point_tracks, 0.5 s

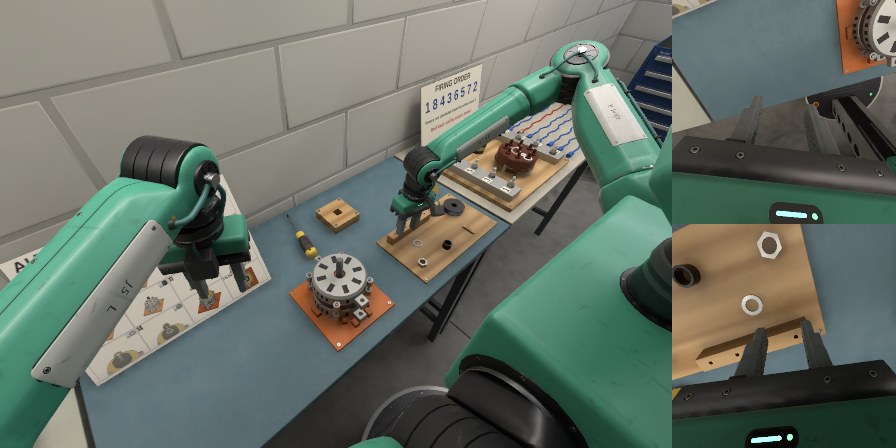R 199 12 877, -2 71 70, -86 35 -38, 38. L -173 94 475, -1 71 71, 98 -15 16, 46. Base. Camera 700, 1 -70 -71
0: (414.2, 194.1, 0.793)
1: (413.6, 223.7, 0.888)
2: (397.6, 231.0, 0.866)
10: (197.6, 230.3, 0.390)
11: (243.7, 280.8, 0.481)
12: (198.6, 288.7, 0.470)
base: (0.000, 0.000, 0.000)

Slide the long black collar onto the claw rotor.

0: (460.2, 199.1, 0.791)
1: (454.4, 228.0, 0.887)
2: (439.7, 235.7, 0.864)
10: (198.4, 229.8, 0.390)
11: (244.3, 280.4, 0.481)
12: (199.2, 288.3, 0.470)
